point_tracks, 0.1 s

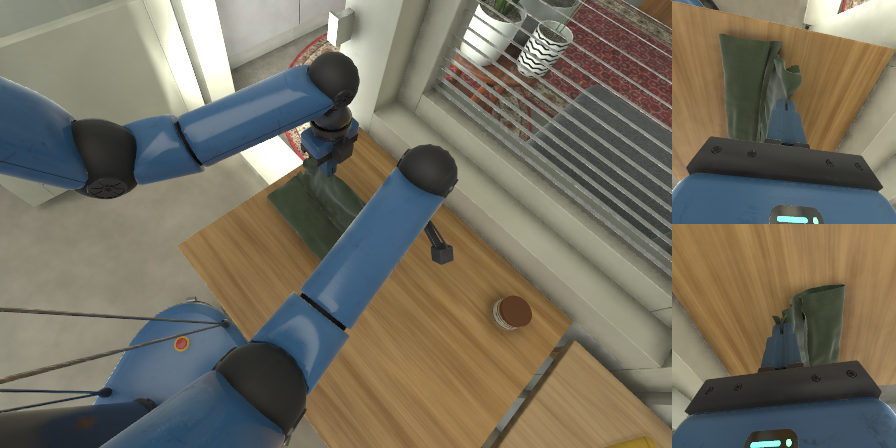R 104 27 640, -6 41 91, -76 57 -30, 2. L -16 -115 687, -5 40 92, 76 -58 29, 2. Base. Camera 679, 9 -43 -90
0: (405.8, 208.8, 0.530)
1: (394.3, 233.6, 0.643)
2: (385.9, 240.6, 0.636)
10: (329.3, 127.5, 0.577)
11: (331.1, 163.4, 0.690)
12: (322.9, 169.1, 0.684)
base: (0.000, 0.000, 0.000)

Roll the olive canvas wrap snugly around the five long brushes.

0: (400.4, 211.9, 0.520)
1: (391.8, 234.7, 0.634)
2: (384.0, 241.2, 0.628)
10: (323.8, 129.5, 0.567)
11: (328.3, 164.1, 0.681)
12: (320.6, 169.6, 0.676)
